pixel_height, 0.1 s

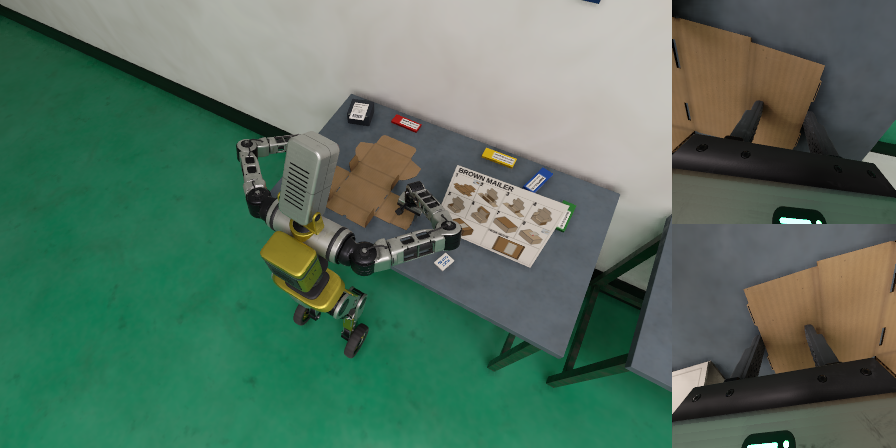R 193 1443 835, -5 100 3, -82 -6 56, 57. L -219 1441 1114, 5 100 -4, -83 7 56, 57. Base. Camera 1459, -8 87 49, 100 9 0

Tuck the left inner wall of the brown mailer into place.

R407212032504500504499 L319167034497501496499 B500500500
